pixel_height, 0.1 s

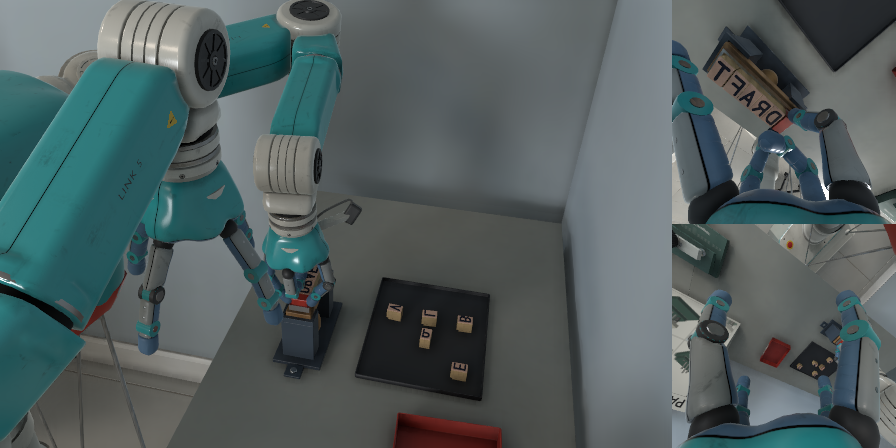R -117 380 435, 0 100 0, 44 0 90, 126, tips 0 -73 123, 72 0 123, 0 72 123, -72 0 123. L -47 596 663, 3 100 4, 97 -2 -23, 18, tips 0 15 123, 99 0 106, 0 -16 123, 17 0 87. Camera 704, 0 58 81, 100 0 0

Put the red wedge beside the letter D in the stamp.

R201286323 L299296107500500500522t500517499i499500499m500491499r500500500
